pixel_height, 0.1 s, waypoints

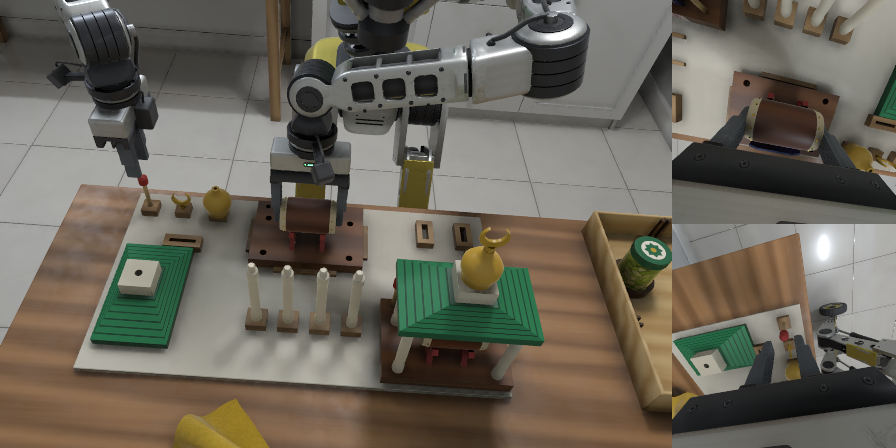R -273 578 608, 0 100 0, 4 0 100, 29. L -5 616 545, -1 98 -18, -100 0 4, 84. Base. Camera 701, 5 76 65, 100 -6 0

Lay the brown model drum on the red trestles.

R136160124500499500500 L308214084501500500520
